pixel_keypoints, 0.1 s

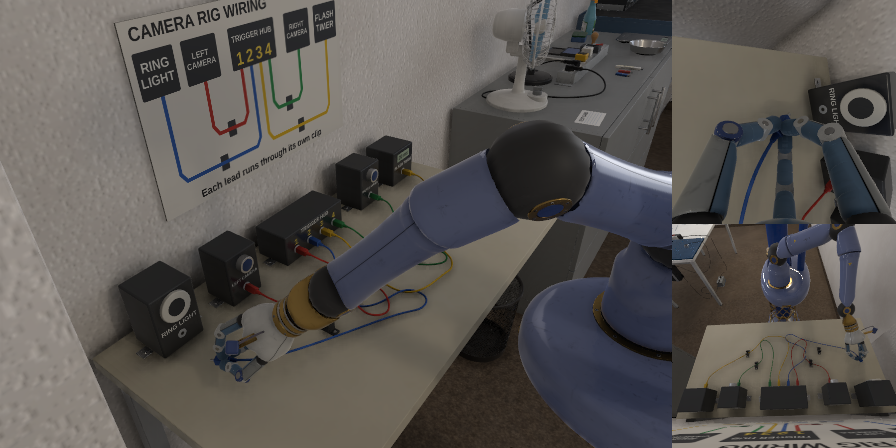R -180 217 838, -71 50 49, -16 -80 57, 4, tips 0 -12 144, 4 2 141, -12 8 145. Base. Camera 1456, -5 -84 -54

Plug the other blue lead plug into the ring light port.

R422658497380693519382677515t500512493i496498498m513485490 B500500500
